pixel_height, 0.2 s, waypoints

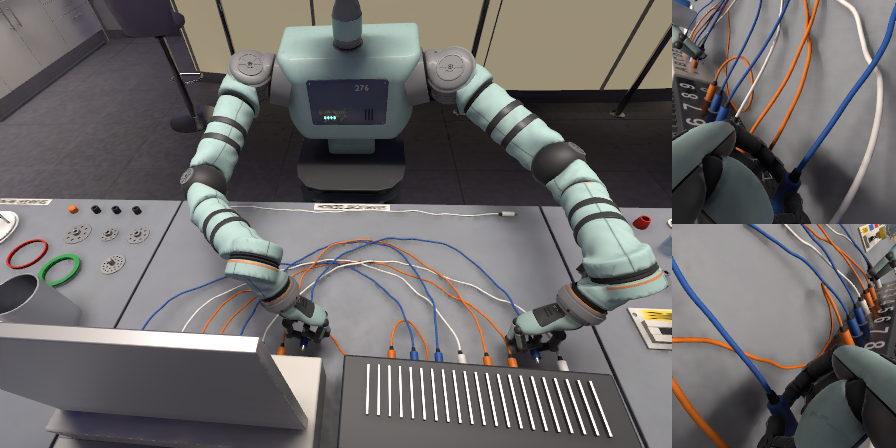R -92 594 236, -23 93 -29, 97 21 -9, 3, tips 15 28 90, 15 49 91, 6 38 53. L 304 595 206, 15 93 -35, 98 -18 -6, 3, tips 15 -27 91, 16 -48 91, 6 -37 53. Base. Camera 634, -4 75 65, 100 6 0

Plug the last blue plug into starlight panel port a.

R304347036500500500497t501510495i502491495m500500500 L533360035501500500497t501491496i501508496m500500500
